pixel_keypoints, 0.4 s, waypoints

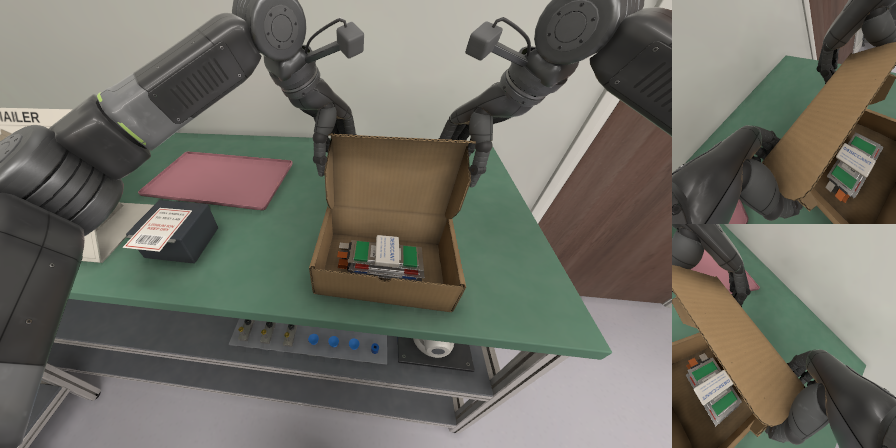R 203 -91 461, -8 87 49, -23 -50 84, 61, tips 14 9 124, 21 85 126, 4 85 125, -13 85 122, -28 87 109. L -1 -111 488, 5 88 47, -54 43 -73, 61, tips 14 -9 124, 21 -85 125, 4 -85 125, -13 -85 122, -27 -87 109. Base. Head 9 34. Camera 447, -3 -72 -69

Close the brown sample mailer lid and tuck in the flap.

R653323405634459474604417454t501500500i500500500m500500500r500500500l500500500 L485314416484441474511408453t502500500i500500500m500500500r500500500l500501500 B500500500 E499500
